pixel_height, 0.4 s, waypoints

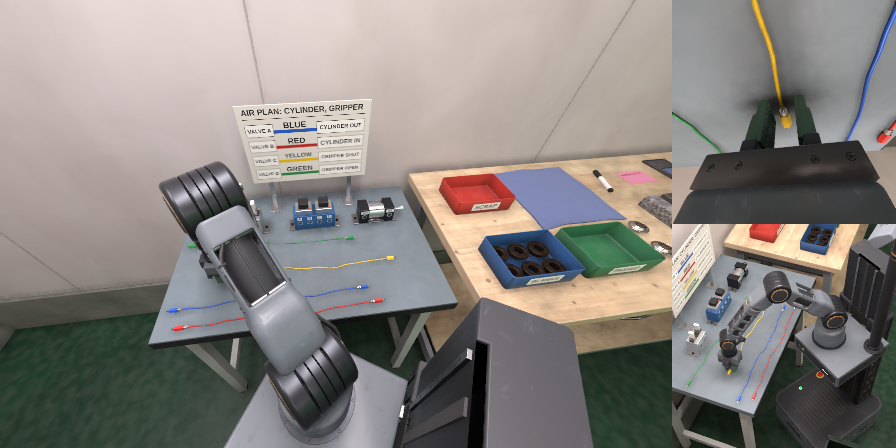R -354 701 459, -7 100 -2, 15 -1 -99, 26. Base. Head -65 46. Camera 722, 0 72 70, 100 0 0

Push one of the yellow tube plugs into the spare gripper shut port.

R224275011500502500500 B500500500
